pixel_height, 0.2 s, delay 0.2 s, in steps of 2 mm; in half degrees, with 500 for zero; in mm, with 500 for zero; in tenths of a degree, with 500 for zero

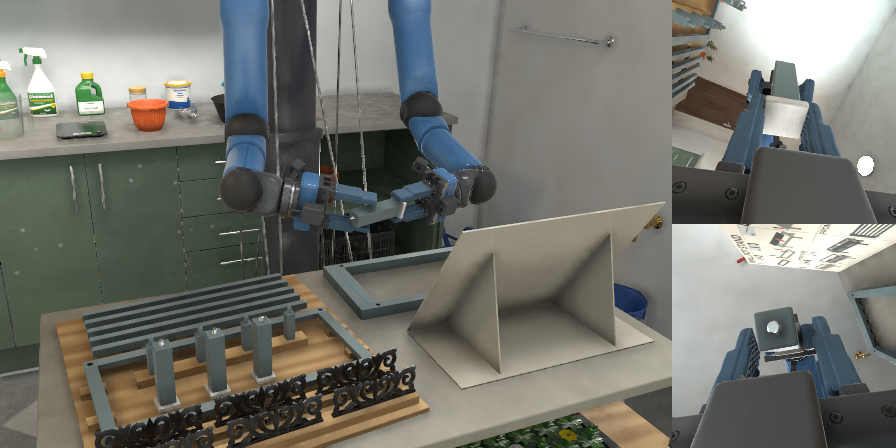R 61 402 1075, 98 18 2, -18 96 21, 48. L 120 403 1112, -79 -1 -62, 17 -96 -20, 33. Base. Camera 1492, 1 37 93, 100 -2 0

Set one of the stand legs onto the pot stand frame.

R327210544477500528500 L394211538525489488467 B500500500
